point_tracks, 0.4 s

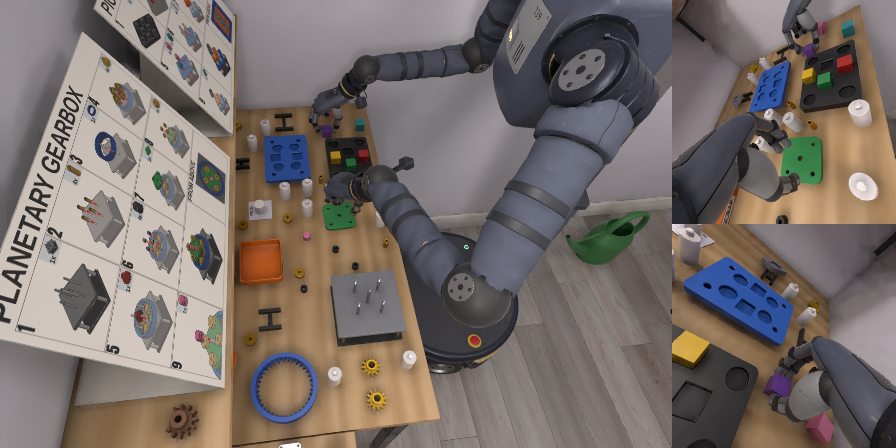R -29 -285 1263, -3 56 83, -100 0 -4, 24, tips 15 26 125, 24 65 126, 6 65 126, -10 40 66, -22 39 60. L 26 -48 1046, -3 56 83, 63 65 -42, 36, tips 15 -22 124, 24 -72 125, 6 -72 125, -10 -40 66, -21 -39 60. Base. Camera 1710, 3 -56 -83
0: (325.8, 95.1, 1.164)
1: (332.5, 127.8, 1.264)
2: (317.9, 127.7, 1.262)
3: (0.015, 0.026, 0.125)
4: (0.024, 0.065, 0.126)
5: (0.006, 0.065, 0.126)
6: (-0.010, 0.040, 0.066)
7: (-0.022, 0.039, 0.060)
10: (348.2, 171.7, 0.947)
11: (352.8, 211.0, 1.034)
12: (338.3, 196.7, 1.058)
13: (0.015, -0.022, 0.124)
14: (0.024, -0.072, 0.125)
15: (0.006, -0.072, 0.125)
16: (-0.010, -0.040, 0.066)
17: (-0.021, -0.039, 0.060)
base: (0.000, 0.000, 0.000)

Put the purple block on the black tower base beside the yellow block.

0: (325.9, 93.7, 1.159)
1: (329.9, 126.6, 1.259)
2: (320.8, 126.5, 1.258)
3: (0.017, 0.044, 0.119)
4: (0.023, 0.057, 0.123)
5: (0.006, 0.057, 0.122)
6: (-0.010, 0.040, 0.063)
7: (-0.021, 0.039, 0.057)
10: (348.0, 171.8, 0.947)
11: (352.6, 211.1, 1.035)
12: (338.0, 196.8, 1.058)
16: (-0.010, -0.040, 0.065)
17: (-0.021, -0.039, 0.059)
